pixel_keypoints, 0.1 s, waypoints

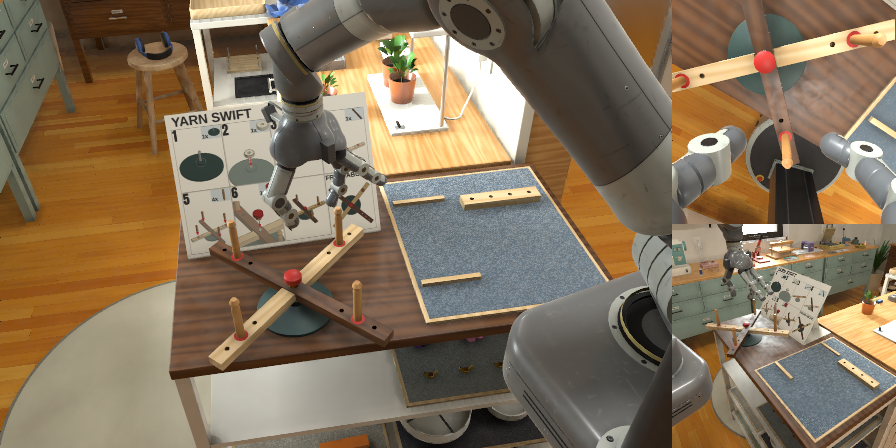R -39 -30 1015, 5 75 66, 79 -43 44, 58, tips 0 -42 176, 30 125 157, 0 40 178, -30 123 159. Base. Camera 885, -4 -77 -64

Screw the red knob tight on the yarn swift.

R503378481493489478519454487t500500500i500500500m500500500r500502498 B501500500
